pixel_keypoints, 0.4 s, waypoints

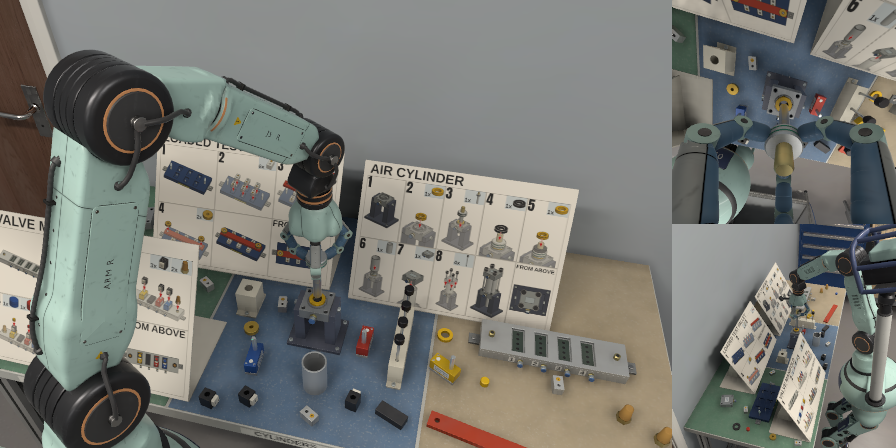R -35 71 1073, 0 75 67, 88 32 -36, 33, tips 0 -24 132, 21 12 132, -21 12 132. Base. Camera 979, 0 -74 -67

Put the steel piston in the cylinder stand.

R478487506471555503488566508t500511494i485491491m515492491 B500500500
